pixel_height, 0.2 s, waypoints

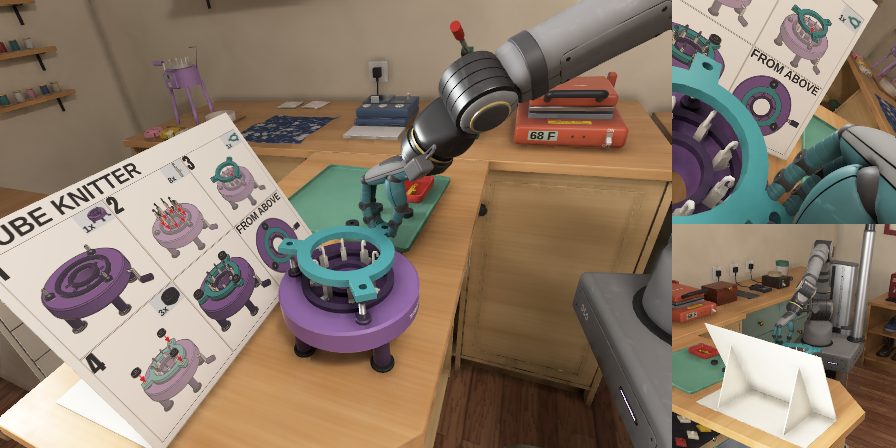R 32 287 457, -11 99 -7, -68 -2 73, 17, tips 10 21 104, 17 51 105, 1 51 104. Base. Camera 425, -6 52 85, 99 11 0

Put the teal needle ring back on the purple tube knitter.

R380226136501503498486t507545473i498470482m504482490 B500500500
